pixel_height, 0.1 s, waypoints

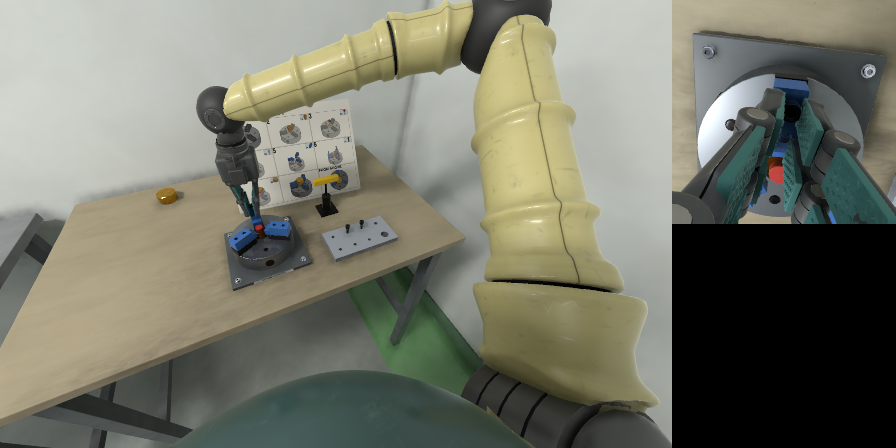R -219 400 488, 0 100 -1, 97 0 24, 12. Base. Head -21 44. Camera 523, 0 69 72, 100 0 0

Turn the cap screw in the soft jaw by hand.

R246204124501577500488 B500500500 E501500
